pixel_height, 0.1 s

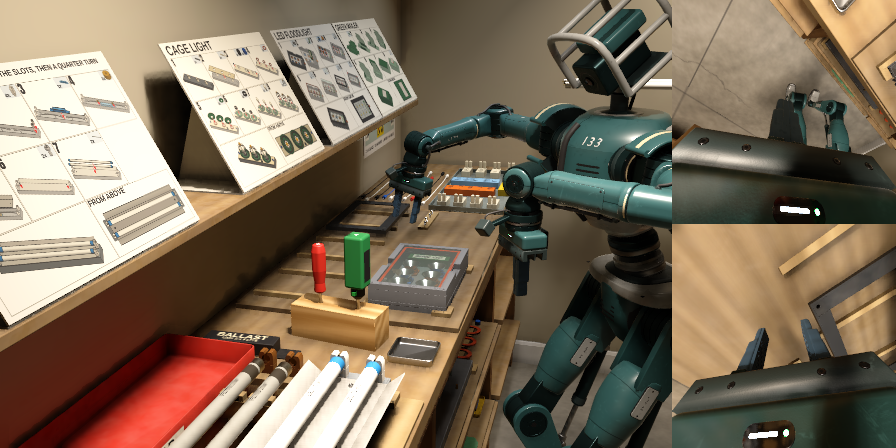R 177 590 2033, -17 98 8, -79 -18 59, 46. L 333 533 1327, 1 100 0, -19 0 98, 0. Base. Camera 675, -1 29 96, 100 2 0

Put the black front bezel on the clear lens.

R401211077503486502500 B500500500
